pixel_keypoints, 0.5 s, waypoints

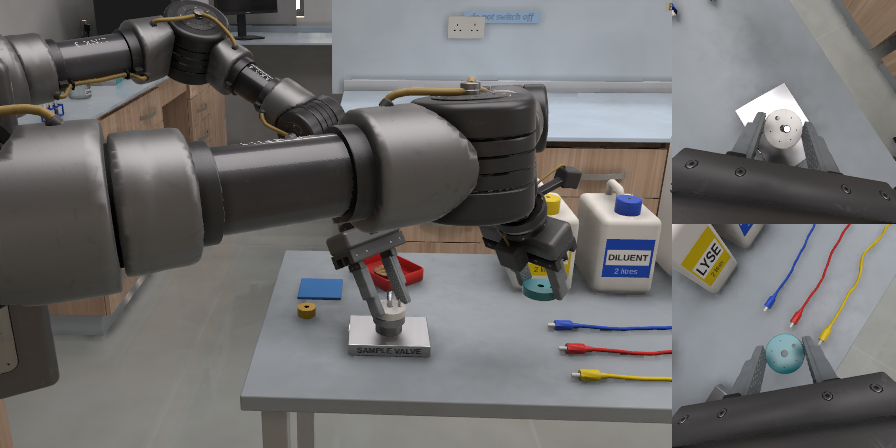R 281 80 947, 39 68 62, 66 27 -70, 46. L 79 116 1025, 36 93 -5, -73 25 -64, 47. Camera 537, 0 -94 -35

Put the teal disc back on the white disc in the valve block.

R684497500685576496721596503 L523500498534625495569601502
